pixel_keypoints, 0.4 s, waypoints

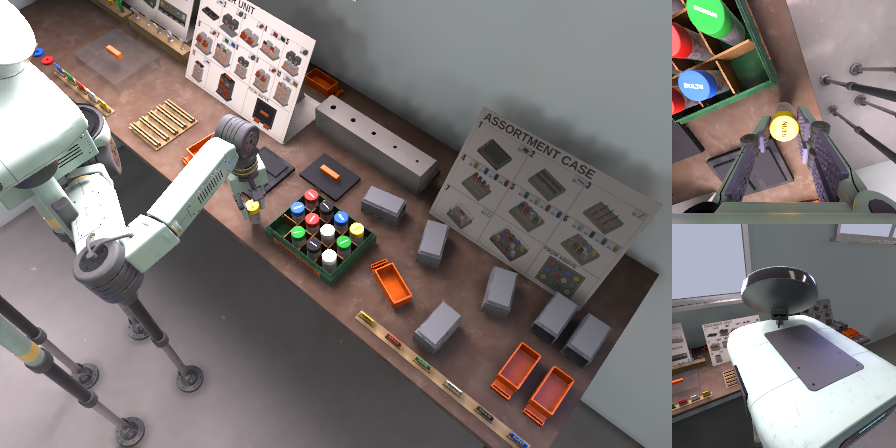R -203 -45 1312, 0 56 83, -90 36 -25, 32. Base. Camera 1143, 0 -56 -83

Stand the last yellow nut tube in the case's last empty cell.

R405396455422442458404452459 B500500500
